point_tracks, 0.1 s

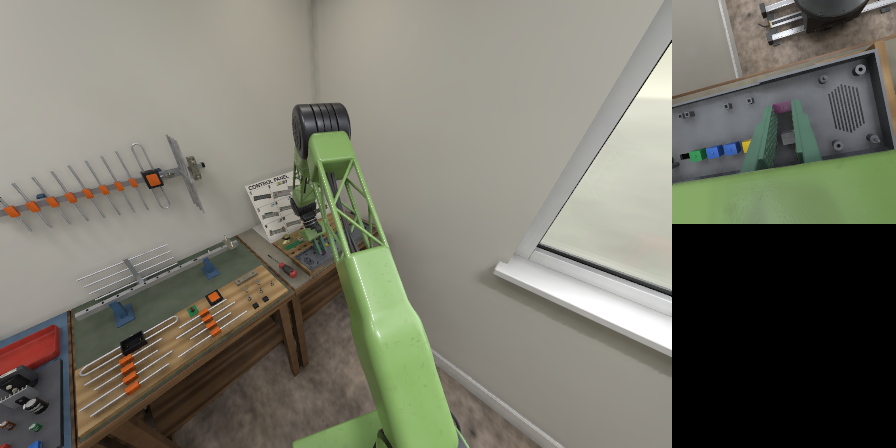R -59 135 1026, 35 92 20, -70 40 -59, 20. Base. Camera 701, 0 -83 -56
0: (312.3, 228.5, 1.002)
1: (325.2, 250.3, 1.038)
2: (318.8, 254.5, 1.014)
base: (0.000, 0.000, 0.000)

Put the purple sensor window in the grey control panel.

0: (312.4, 228.8, 1.003)
1: (324.6, 251.0, 1.036)
2: (319.5, 254.3, 1.017)
